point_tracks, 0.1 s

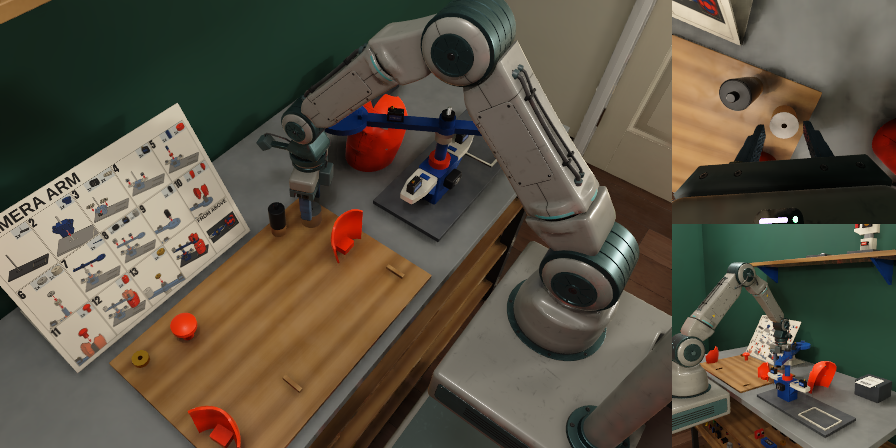R -52 -43 1163, 0 63 78, 24 -75 61, 54. Base. Camera 946, 0 -63 -78
0: (307.6, 160.4, 1.070)
1: (304.8, 215.6, 1.141)
2: (314.5, 189.3, 1.186)
base: (0.000, 0.000, 0.000)

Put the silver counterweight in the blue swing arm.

0: (308.1, 168.0, 1.086)
1: (305.0, 221.8, 1.157)
2: (314.9, 195.6, 1.202)
